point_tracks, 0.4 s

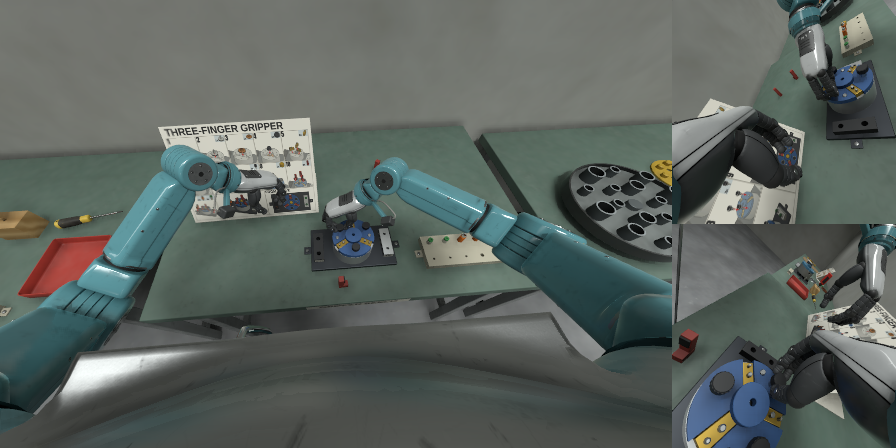R 12 8 643, 1 53 85, -100 -4 4, 14, tips 13 32 124, 24 60 125, 6 62 125. L -173 -50 596, 0 53 85, -71 60 -37, 30, tips 15 -24 124, 24 -70 125, 6 -69 125. Base. Camera 650, 0 -53 -85
0: (339.5, 200.0, 0.541)
1: (345.0, 226.0, 0.642)
2: (333.3, 225.5, 0.643)
3: (0.013, 0.032, 0.124)
4: (0.024, 0.060, 0.125)
5: (0.006, 0.062, 0.125)
10: (256.4, 171.5, 0.493)
11: (262.2, 209.5, 0.586)
12: (277.7, 198.8, 0.605)
13: (0.015, -0.024, 0.124)
14: (0.024, -0.070, 0.125)
15: (0.006, -0.069, 0.125)
base: (0.000, 0.000, 0.000)

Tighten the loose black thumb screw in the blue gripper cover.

0: (339.5, 199.8, 0.541)
1: (341.0, 228.1, 0.639)
2: (336.9, 223.2, 0.647)
3: (0.019, 0.049, 0.118)
4: (0.022, 0.051, 0.122)
5: (0.006, 0.052, 0.121)
10: (256.4, 171.5, 0.494)
11: (262.2, 209.5, 0.586)
12: (277.6, 198.8, 0.605)
15: (0.006, -0.070, 0.125)
